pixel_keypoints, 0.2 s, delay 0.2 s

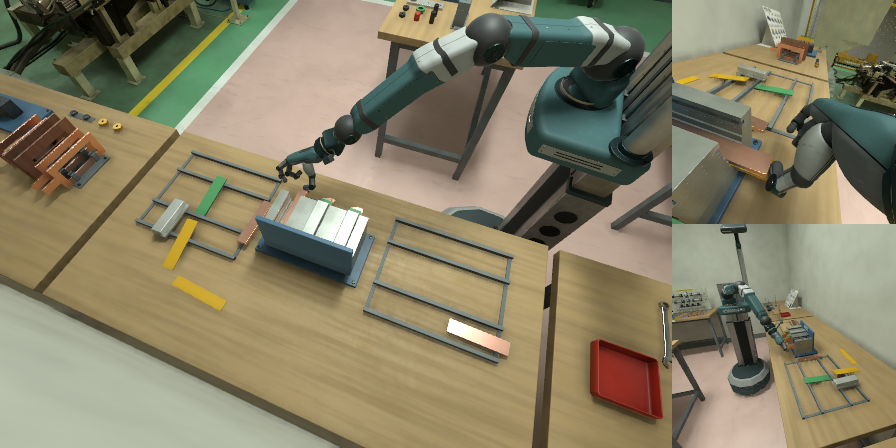R -123 -111 963, -23 82 52, -91 -37 19, 33, tips 13 14 109, 15 80 110, 6 44 74. Base. Camera 842, -1 -50 -87

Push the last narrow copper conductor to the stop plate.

R467380490467442494453434491t504506497i501495497m500501500 B500500500
